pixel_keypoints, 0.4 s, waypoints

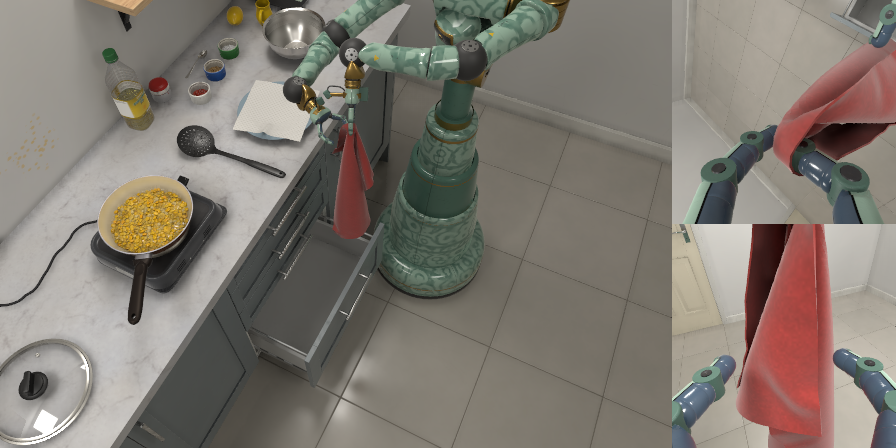R 10 -223 1395, 66 72 -21, -74 58 -35, 50, tips 0 -30 96, 0 30 97. L 36 -223 1308, -3 93 37, 9 -37 92, 0, tips 0 0 96, 0 -5 99. Camera 2193, -3 -54 -84

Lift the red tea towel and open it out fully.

R470320496513354499491380496t500500500i500500500 L516280498514357500514359500t500485490i500529478
